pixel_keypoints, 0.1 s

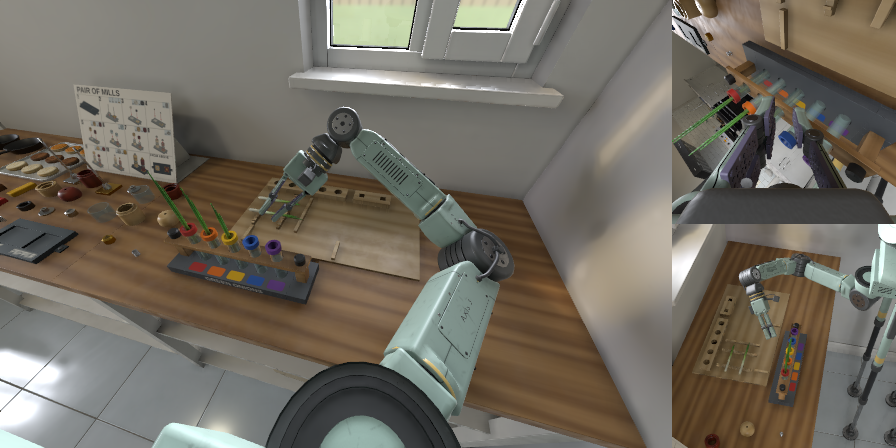R -149 -33 542, -69 68 23, 72 62 32, 20. Base. Camera 499, 0 -71 -71

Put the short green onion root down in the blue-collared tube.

R469415518434470529449480543 B500500500
